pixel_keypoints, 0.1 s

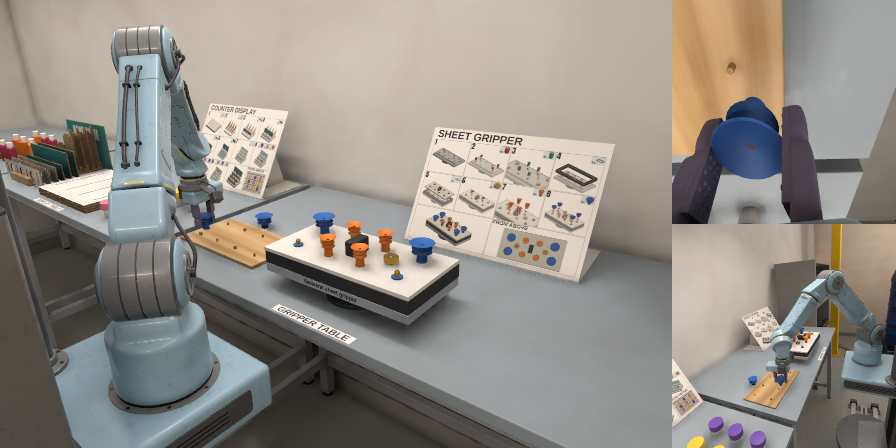R -341 -5 1265, 4 93 37, -51 34 -79, 35. Base. Camera 1370, -4 -93 -37

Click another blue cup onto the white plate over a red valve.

R369424470383490468369499473 B500500500
